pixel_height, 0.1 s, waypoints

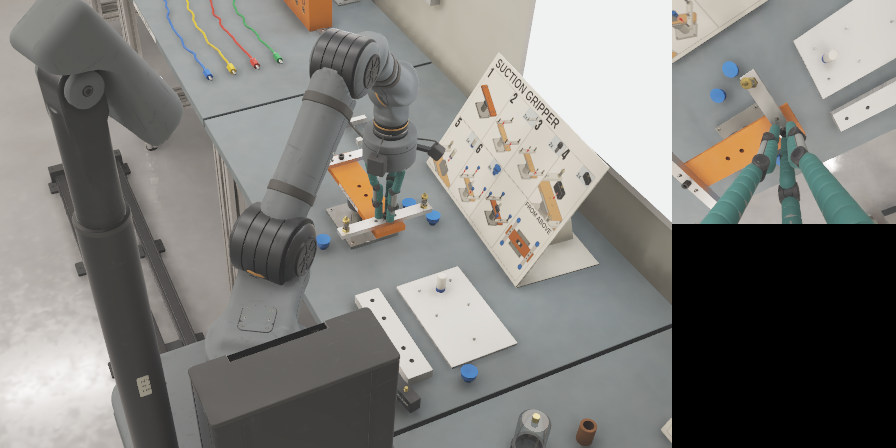R 103 1155 1299, 0 100 0, 58 0 -81, 12. Base. Camera 1273, 0 67 74, 100 0 0

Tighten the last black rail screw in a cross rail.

R385211118500549500488 B499500500
